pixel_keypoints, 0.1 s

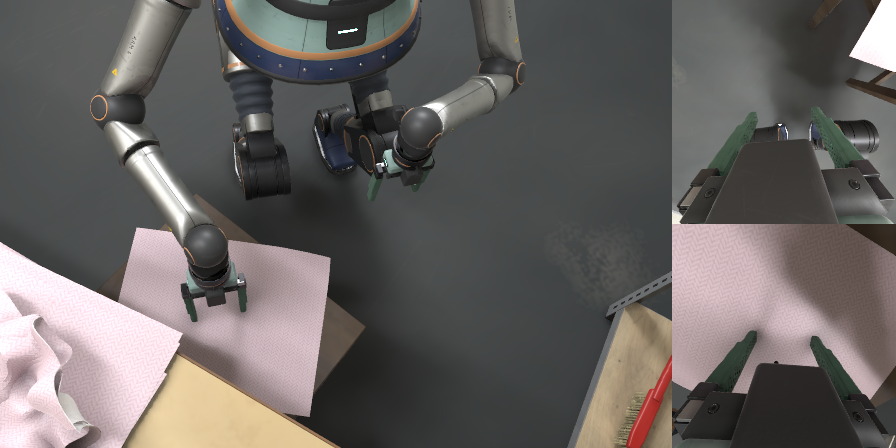R -221 162 1192, -7 56 83, -96 17 -20, 80. L 113 -66 1245, -11 40 91, -95 21 -21, 80. Camera 1629, 11 -40 -91

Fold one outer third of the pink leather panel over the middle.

R378578496412615498355632497 L569403500
